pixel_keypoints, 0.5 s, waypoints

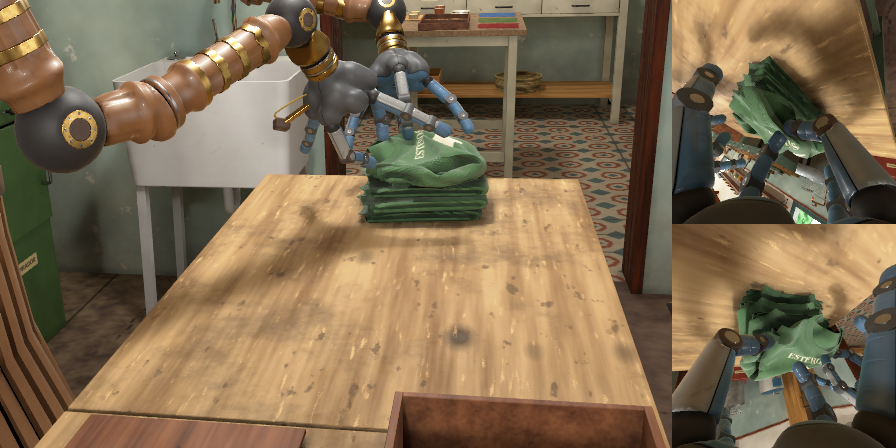R 67 -136 1472, 48 63 61, 35 -78 52, 44, tips 0 -32 179, 145 0 159, 0 32 179, -146 0 157. L 137 -169 1613, 13 93 -35, 6 35 94, 0, tips 0 12 176, 116 0 177, 0 -7 173, -115 0 177. Camera 500, -3 -94 -34

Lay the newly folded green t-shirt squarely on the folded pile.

R492332514522420514534382509t500501500i502500499m500499500r500500501 L561286500570369498570364502t500481487i500500500m500524482r500500500
